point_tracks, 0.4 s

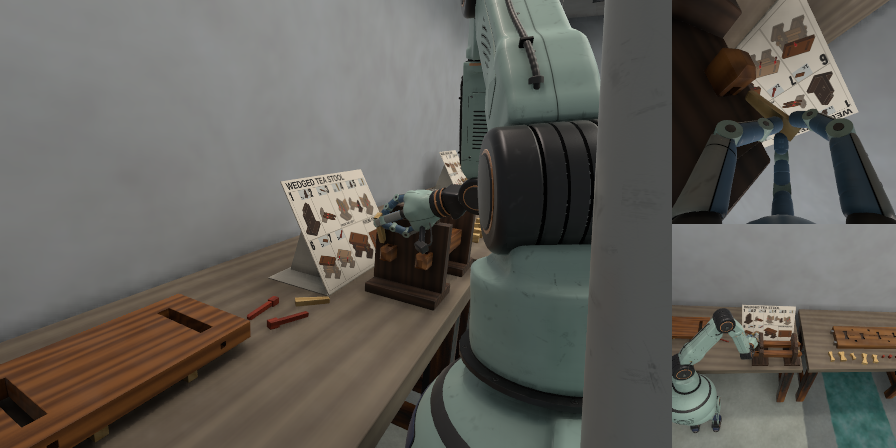R 112 -8 900, -66 22 71, -57 -77 -29, 13, tips 0 -10 143, 16 6 145, -16 5 145. Base. Camera 399, 4 -97 -25
0: (424.4, 207.2, 0.814)
1: (386.1, 225.1, 0.905)
2: (378.6, 214.3, 0.895)
3: (0.000, -0.010, 0.143)
4: (0.016, 0.006, 0.145)
5: (-0.016, 0.005, 0.145)
base: (0.000, 0.000, 0.000)

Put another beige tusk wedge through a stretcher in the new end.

0: (422.3, 209.2, 0.821)
1: (383.9, 225.8, 0.910)
2: (379.2, 219.2, 0.905)
4: (0.006, 0.004, 0.141)
5: (-0.006, 0.004, 0.141)
